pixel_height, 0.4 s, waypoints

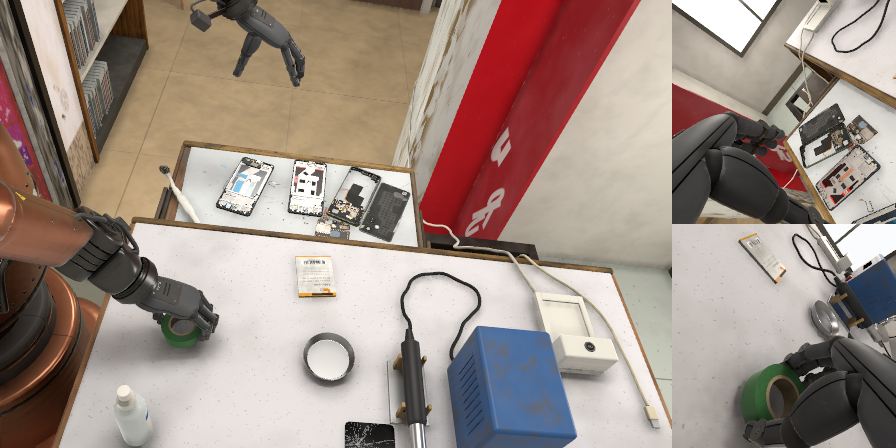R -122 736 419, 0 100 0, 100 0 -2, 52, tips 13 8 105, 18 72 105, 3 75 105, -11 71 102. L -36 532 780, 0 100 0, -100 0 1, 81, tips 13 10 103, 18 -89 104, 3 -89 105, -11 -90 102. Camera 836, 11 75 65, 99 -15 0

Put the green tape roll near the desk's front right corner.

R165258100500479500485t500530493i499484498m501490499r500496500
